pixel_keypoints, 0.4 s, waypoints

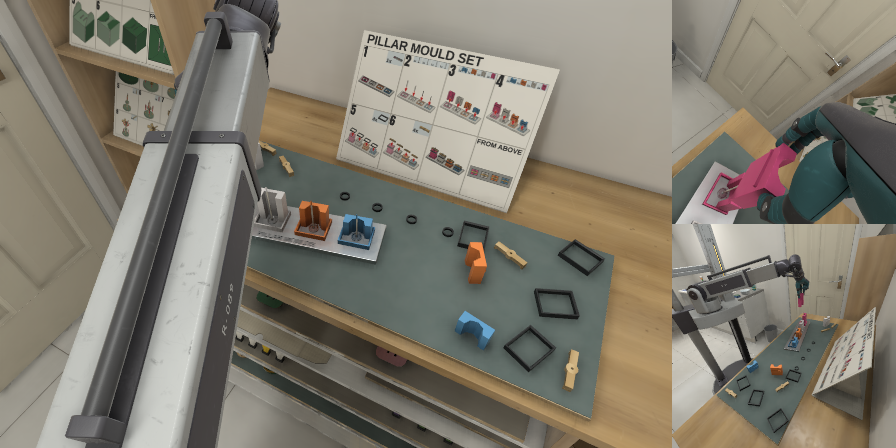R -221 -176 773, 4 66 75, -93 -26 28, 51, tips 15 13 122, 24 79 123, 6 79 123, -8 29 64, -17 31 56. Base. Camera 710, -3 -67 -74

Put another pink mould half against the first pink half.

R363344603392426595367418587t500518496i498489499m500489498r500500500l501500501 B500500500
